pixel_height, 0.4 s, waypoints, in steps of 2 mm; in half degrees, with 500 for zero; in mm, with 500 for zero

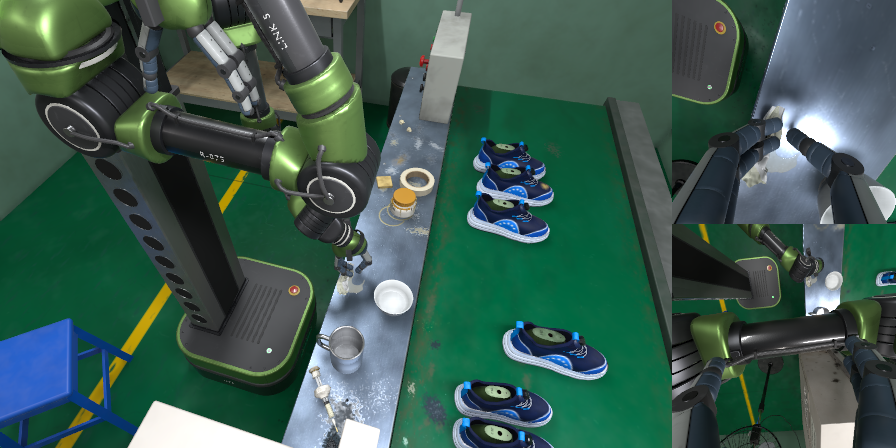R -185 281 468, 0 100 0, 96 0 -29, 126, tips 0 -75 146, 12 74 147, -12 74 147. L 39 912 602, 13 99 0, 99 -13 -3, 5, tips 0 11 145, 12 -10 147, -12 -11 147. Camera 1680, -1 77 64, 100 1 0

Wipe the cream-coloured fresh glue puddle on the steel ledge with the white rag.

R198090700 L351273382500500500505t500500500i500495502m500495502
